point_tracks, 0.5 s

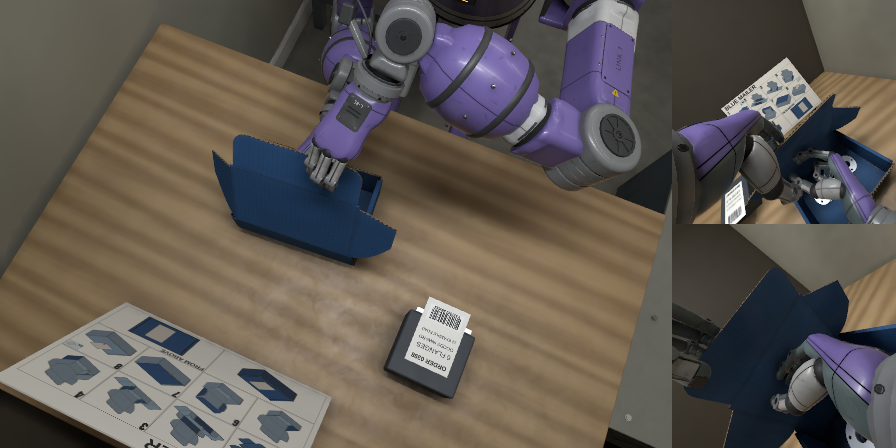R -15 -41 870, 30 92 -25, -95 31 0, 23, tips 15 27 125, 23 65 126, 6 66 126, -10 40 66. L -2 -104 785, -6 29 95, 60 -76 27, 61, tips 15 -9 124, 21 -86 126, 4 -84 125, -13 -85 121. Base. Camera 1792, -1 -29 -96
0: (304.9, 133.7, 0.900)
1: (338.3, 194.0, 0.870)
2: (313.1, 202.2, 0.870)
3: (0.015, 0.027, 0.125)
4: (0.023, 0.065, 0.126)
5: (0.006, 0.066, 0.126)
6: (-0.010, 0.040, 0.066)
10: (338.4, 113.1, 0.671)
11: (349.5, 133.4, 0.796)
12: (316.8, 172.8, 0.774)
13: (0.015, -0.009, 0.124)
14: (0.021, -0.086, 0.126)
15: (0.004, -0.084, 0.125)
16: (-0.013, -0.085, 0.121)
base: (0.000, 0.000, 0.000)

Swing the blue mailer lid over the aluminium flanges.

0: (304.7, 134.0, 0.899)
1: (338.9, 194.2, 0.870)
2: (312.1, 202.9, 0.870)
4: (0.024, 0.070, 0.126)
10: (341.7, 106.2, 0.689)
11: (351.5, 127.8, 0.814)
12: (320.8, 164.5, 0.793)
13: (0.015, -0.010, 0.124)
14: (0.021, -0.079, 0.125)
